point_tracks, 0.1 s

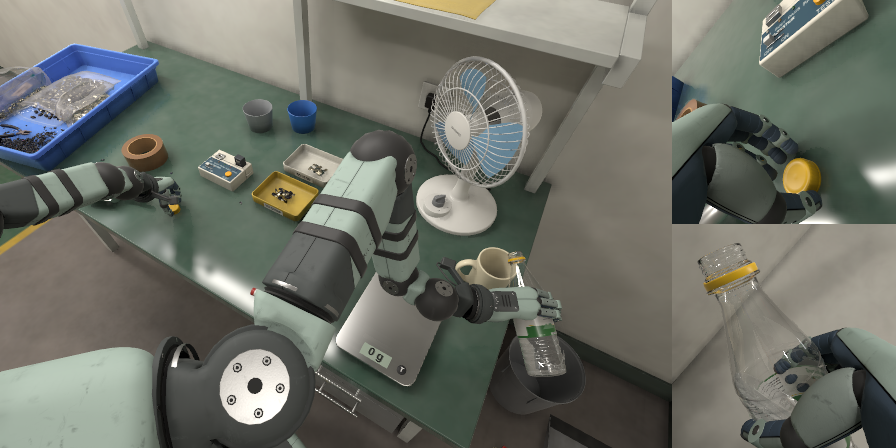R 357 155 661, 67 40 63, 74 -31 -60, 46, tips 13 10 104, 18 68 105, 4 70 105, -10 71 102. L -422 -48 939, -1 63 78, -1 78 -63, 35, tips 12 -15 104, 19 -62 105, 4 -64 105, -10 -57 102. Camera 1485, 1 -63 -78
0: (505.8, 289.2, 0.586)
1: (512.0, 310.8, 0.681)
2: (550.2, 304.8, 0.641)
3: (0.013, 0.010, 0.104)
4: (0.018, 0.068, 0.105)
5: (0.004, 0.070, 0.105)
6: (-0.010, 0.071, 0.102)
10: (155.1, 170.0, 0.846)
11: (169.3, 212.5, 0.921)
12: (175.5, 196.6, 0.956)
13: (0.012, -0.015, 0.104)
14: (0.019, -0.062, 0.105)
15: (0.004, -0.064, 0.105)
16: (-0.010, -0.057, 0.102)

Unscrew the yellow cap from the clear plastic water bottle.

0: (502.7, 286.8, 0.596)
1: (516.6, 314.5, 0.677)
2: (545.2, 307.4, 0.648)
3: (0.015, 0.047, 0.093)
4: (0.017, 0.047, 0.101)
5: (0.003, 0.056, 0.102)
6: (-0.010, 0.065, 0.101)
10: (150.0, 161.6, 0.822)
11: (164.1, 208.3, 0.893)
12: (172.4, 187.6, 0.938)
13: (0.012, -0.007, 0.104)
14: (0.018, -0.070, 0.105)
15: (0.003, -0.072, 0.105)
16: (-0.010, -0.068, 0.102)
